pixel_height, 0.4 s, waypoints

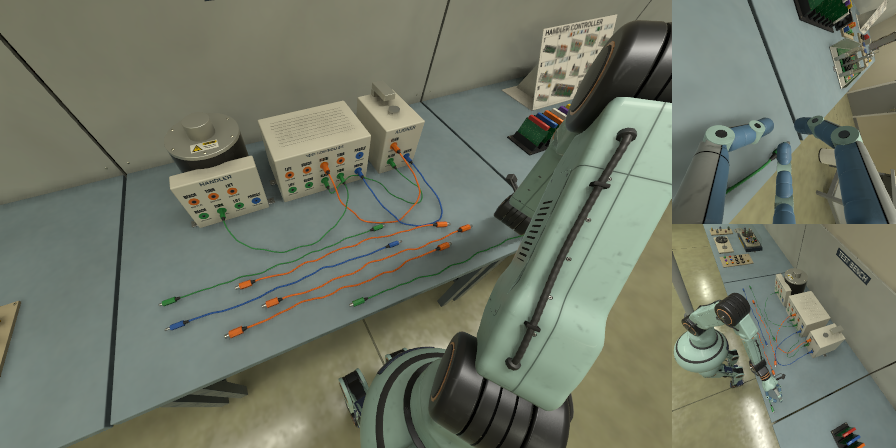R 564 600 473, 65 58 50, 76 -40 -51, 28, tips 0 -22 146, 19 11 146, -19 11 147. Base. Head -22 55. Camera 670, 0 82 57, 100 0 0

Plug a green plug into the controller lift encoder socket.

R537226037499530500501t500499500i501501500m500500500
